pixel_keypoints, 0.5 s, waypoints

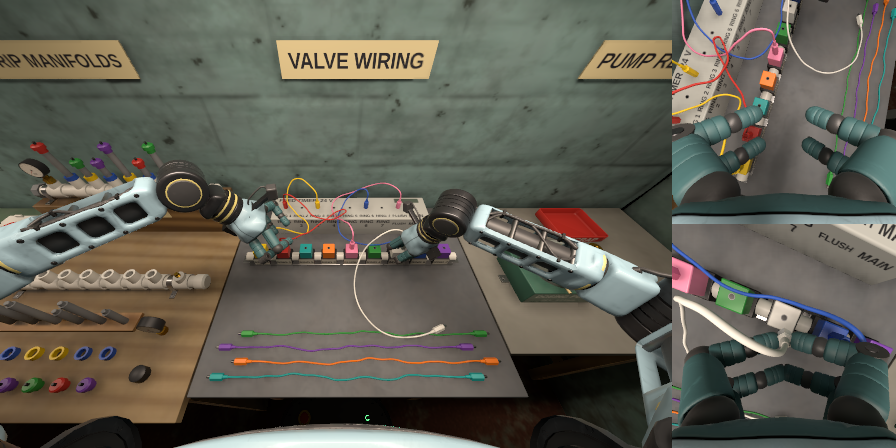R 188 74 605, -10 42 90, 93 -29 24, 6, tips 19 -10 107, 19 12 107, -19 4 106, -19 -5 106. L -112 33 504, 57 42 71, 26 73 -64, 37, tips 19 27 111, 19 -27 111, -19 -27 111, -19 27 111. Base. Head 0 49. Camera 590, 0 -66 -75

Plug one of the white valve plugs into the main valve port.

R582511535561538531566535527t500516485i500477476m500480477r500520477 L404485499451533503448508495t500500500i500500500m500500500r500500500 B500500500 E496501
